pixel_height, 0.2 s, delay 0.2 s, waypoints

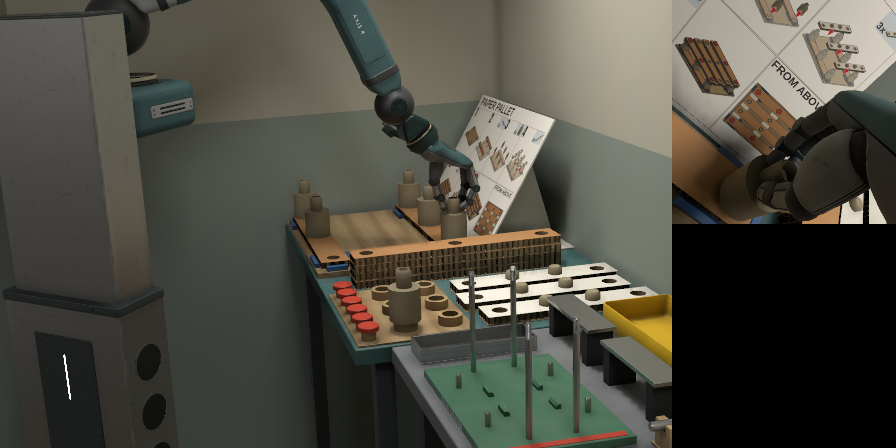R 203 465 1874, 0 100 0, 98 0 20, 17, tips 15 31 124, 22 61 125, 4 64 125. Base. Camera 563, -1 25 97, 100 6 0

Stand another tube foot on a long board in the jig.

R451207088500500500485t501513497i499492497m500495498 B500500500
